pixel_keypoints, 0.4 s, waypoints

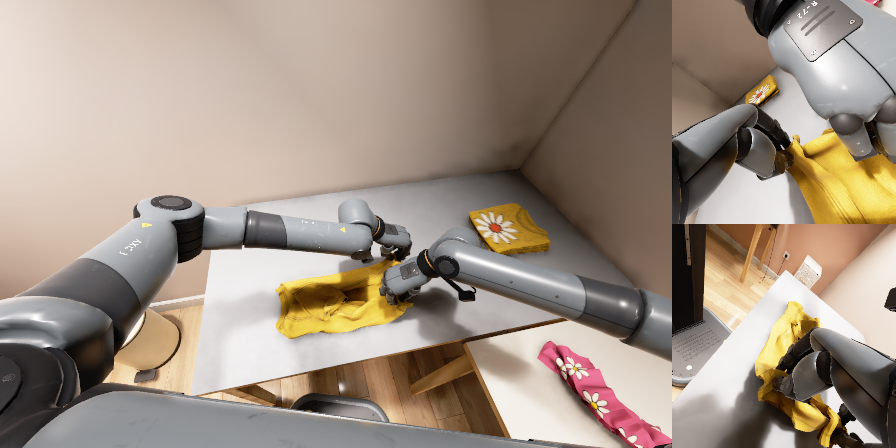R 162 192 656, 8 62 78, -99 12 1, 2, tips 17 39 123, 24 57 124, 6 58 124, -13 53 121. L 167 94 726, 10 61 79, -97 22 -5, 2, tips 17 -39 122, 24 -57 124, 6 -58 124, -13 -54 121. Base. Camera 1486, 0 -63 -78

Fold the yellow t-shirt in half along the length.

R566576497563608498558609498t501511496i499492497m500495498r500499500 L560510498554547498558546498t501492498i499506498m500502499r500500500 B500500500
